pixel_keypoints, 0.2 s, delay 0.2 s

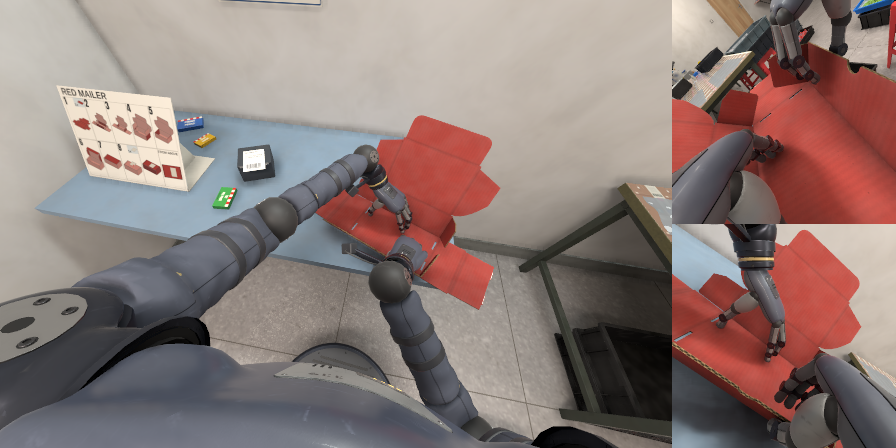R 166 94 605, 12 41 90, 57 -78 28, 18, tips 15 29 125, 21 62 125, 4 63 125, -12 63 121, -28 65 110. L 165 -10 730, 3 58 81, -83 -44 35, 96, tips 16 11 122, 21 -106 124, 4 -106 125, -12 -107 121, -28 -105 102. Base. Camera 1406, 0 -58 -82

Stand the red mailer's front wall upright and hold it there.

R572515521559552508564538510t500502500i500499500m500499500r500498500l500497500 L554461515534487509563508515t503498501i500500500m500503500r500500500l500500500 B500500500
